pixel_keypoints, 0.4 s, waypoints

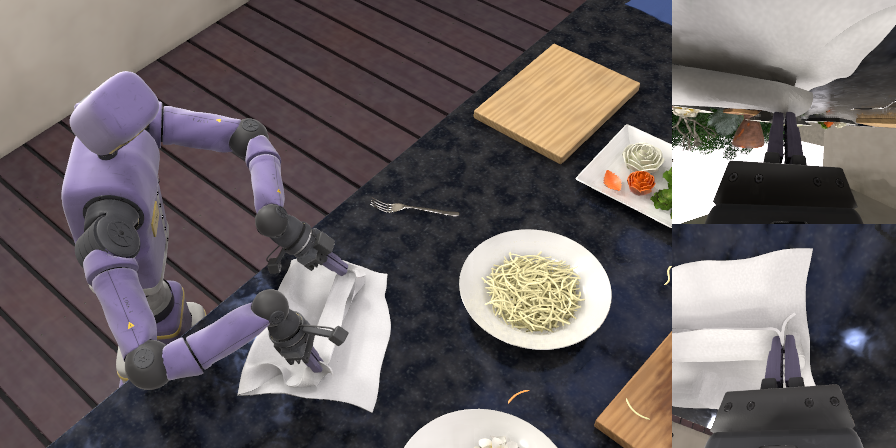R -36 258 1602, 43 64 64, -19 75 -63, 2. L 10 88 1743, 75 53 40, 19 -75 63, 2. Camera 1440, -6 -65 -75

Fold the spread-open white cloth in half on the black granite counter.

R429611470461664471459676473 L439476473488517475485534473
